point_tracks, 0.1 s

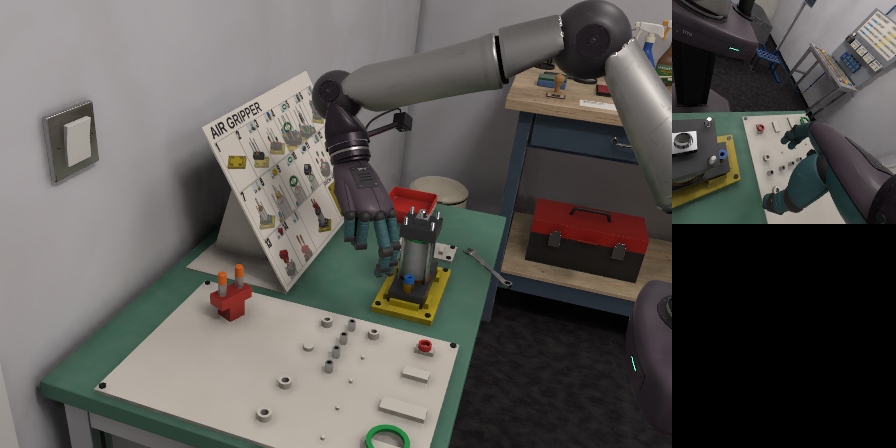R 50 43 954, -6 89 46, 41 44 -80, 76, tips 15 1 124, 24 93 126, 6 92 125, -10 41 66, -22 39 60. Base. Camera 588, 6 -89 -46
0: (376.0, 177.9, 0.899)
1: (354.5, 237.0, 0.992)
2: (384.0, 267.8, 0.915)
3: (0.015, 0.001, 0.124)
4: (0.024, 0.093, 0.126)
5: (0.006, 0.092, 0.125)
6: (-0.010, 0.041, 0.066)
7: (-0.022, 0.039, 0.060)
base: (0.000, 0.000, 0.000)

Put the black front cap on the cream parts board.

0: (382.7, 157.1, 0.899)
1: (366.6, 218.0, 0.995)
2: (384.7, 248.1, 0.912)
4: (0.024, 0.092, 0.125)
7: (-0.021, 0.039, 0.059)
